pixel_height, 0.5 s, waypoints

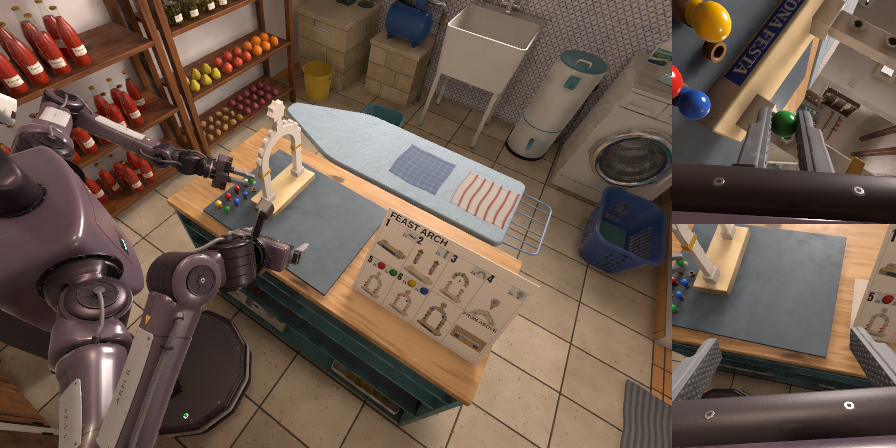R -87 596 381, 22 71 67, 95 0 -32, 110. L -254 871 808, 93 37 2, 33 -87 36, 20. Base. Camera 968, 5 81 58, 100 -6 0

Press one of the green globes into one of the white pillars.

R278239372 L256183098494497494480 B500500500
